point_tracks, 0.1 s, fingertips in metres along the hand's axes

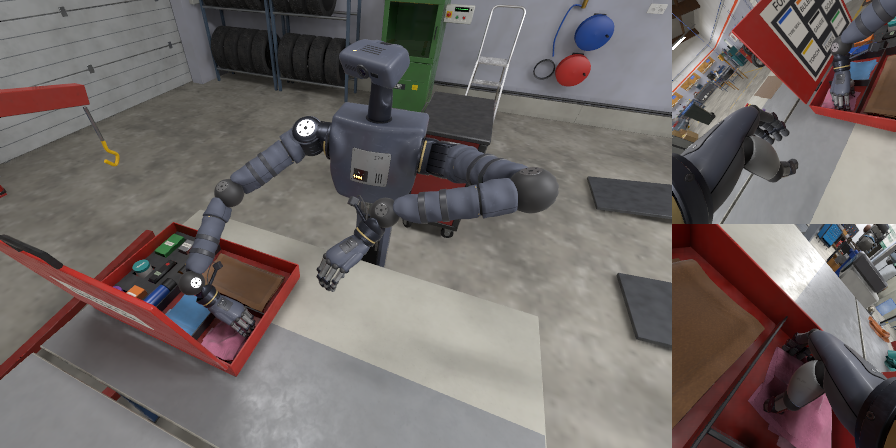R -327 332 1060, 0 75 66, 96 18 -20, 83, tips 15 -4 124, 21 95 125, 4 95 125, -13 95 122, -28 93 108. L -7 140 833, -16 79 59, 83 -21 51, 39, tips 15 -20 124, 21 -74 125, 4 -74 126, -13 -74 122, -27 -77 109. Base. Camera 982, 1 -74 -67
0: (230.2, 300.5, 0.981)
1: (224.5, 317.7, 1.071)
2: (252.0, 325.1, 1.049)
3 thumb: (0.015, -0.004, 0.124)
4 index: (0.021, 0.095, 0.125)
5 middle: (0.004, 0.095, 0.125)
6 ring: (-0.013, 0.095, 0.122)
7 little: (-0.028, 0.093, 0.108)
10: (340.1, 241.7, 0.762)
11: (341.5, 272.7, 0.848)
12: (322.9, 279.4, 0.818)
13 thumb: (0.015, -0.020, 0.124)
14 index: (0.021, -0.074, 0.125)
15 middle: (0.004, -0.074, 0.126)
16 ring: (-0.013, -0.074, 0.122)
17 little: (-0.027, -0.077, 0.109)
base: (0.000, 0.000, 0.000)

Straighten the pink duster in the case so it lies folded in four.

0: (229.9, 300.8, 0.983)
1: (223.7, 317.8, 1.074)
2: (252.7, 325.5, 1.051)
3 thumb: (0.015, -0.007, 0.124)
4 index: (0.021, 0.096, 0.125)
5 middle: (0.004, 0.097, 0.125)
6 ring: (-0.013, 0.098, 0.122)
7 little: (-0.028, 0.098, 0.106)
10: (339.8, 242.0, 0.762)
11: (341.4, 272.8, 0.848)
12: (322.6, 279.6, 0.818)
16 ring: (-0.013, -0.075, 0.122)
17 little: (-0.027, -0.076, 0.109)
